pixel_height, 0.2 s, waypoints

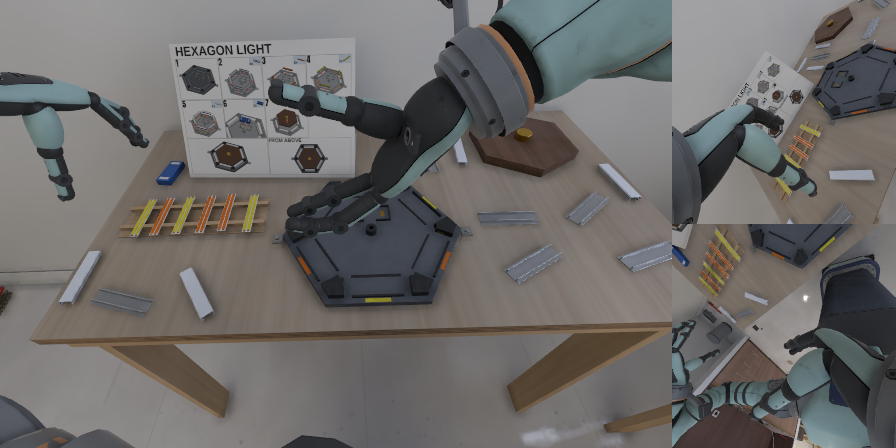R -38 138 181, -99 -6 -11, -5 99 -9, 81, tips 13 -10 103, 18 89 104, 3 90 105. L -271 203 284, 0 100 0, -38 0 -92, 81, tips 13 10 103, 18 -89 104, 3 -90 105. Base. Head 23 41. Camera 502, -4 75 66, 100 5 0

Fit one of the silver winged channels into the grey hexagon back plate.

R319073401445538540500t500500500i500500500m500500500 L104163299500500500500
